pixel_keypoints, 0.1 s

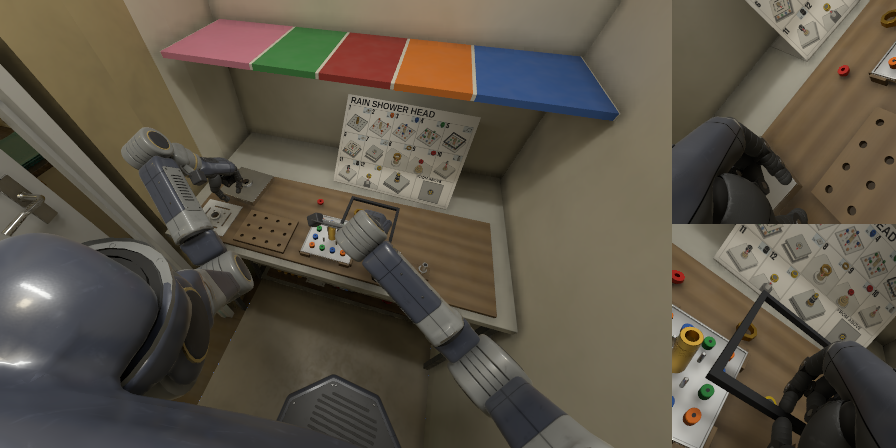R 74 43 673, 3 56 83, 35 -78 51, 0, tips 18 36 106, 19 54 108, 6 45 62, -10 43 56, -22 42 51. L -294 -86 731, 0 61 79, -61 63 -48, 13, tips 16 -27 124, 15 -67 126, 6 -43 74, -10 -40 66, -21 -39 60. Camera 688, 0 -61 -80

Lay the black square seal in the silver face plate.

R517482502515528502517518502t502509496i501490494m500500500r500500500l501499501 L380402500t500500500i500500500m500500500r500500500l500500500
